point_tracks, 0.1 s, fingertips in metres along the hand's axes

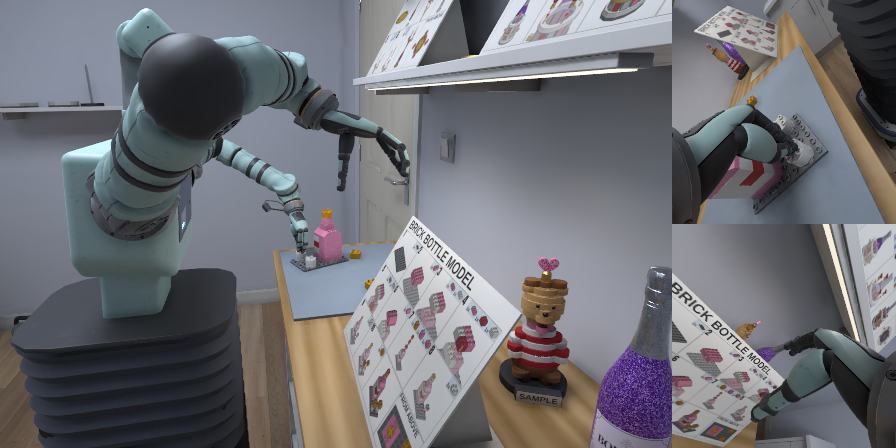R 56 -72 649, 23 97 5, 97 -22 -14, 81, tips 13 -10 103, 18 89 104, 3 89 105. L -112 77 1309, 3 96 29, -53 -23 81, 0, tips 12 -40 103, 18 -37 104, 5 -40 104. Base. Camera 504, -2 -96 -29
0: (353.4, 100.4, 0.643)
1: (339.6, 184.3, 0.656)
2: (403.0, 169.1, 0.642)
3 thumb: (0.013, -0.010, 0.103)
4 index: (0.018, 0.089, 0.104)
5 middle: (0.003, 0.089, 0.105)
10: (297.2, 210.4, 1.275)
11: (297.8, 246.7, 1.317)
12: (300.7, 248.4, 1.301)
13 thumb: (0.012, -0.040, 0.103)
14 index: (0.018, -0.037, 0.104)
15 middle: (0.005, -0.040, 0.104)
base: (0.000, 0.000, 0.000)

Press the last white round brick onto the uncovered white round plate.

0: (353.6, 100.8, 0.644)
1: (339.7, 184.6, 0.657)
2: (403.1, 169.4, 0.642)
10: (297.5, 213.7, 1.278)
11: (297.9, 249.7, 1.320)
12: (300.8, 251.6, 1.304)
13 thumb: (0.017, -0.070, 0.083)
14 index: (0.015, -0.017, 0.091)
15 middle: (0.004, -0.029, 0.098)
